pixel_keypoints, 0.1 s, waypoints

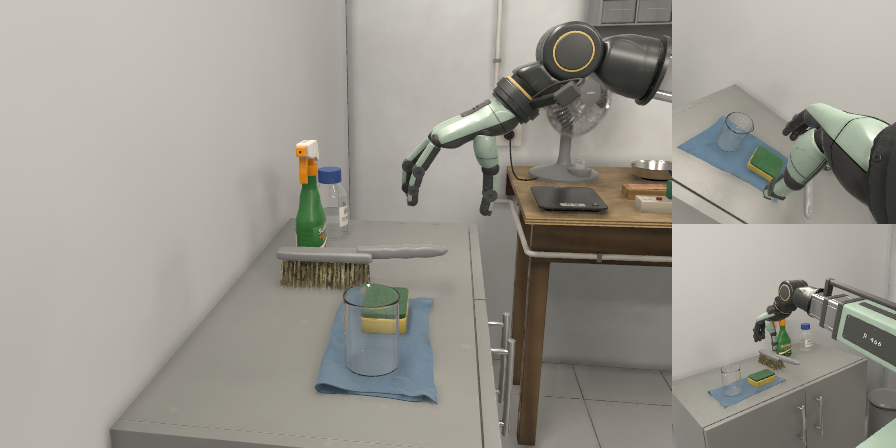R 149 -31 819, -12 94 31, -99 -15 8, 80, tips 15 -1 125, 21 95 126, 4 94 126, -12 95 122. Camera 412, -3 -95 -30

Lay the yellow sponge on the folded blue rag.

done
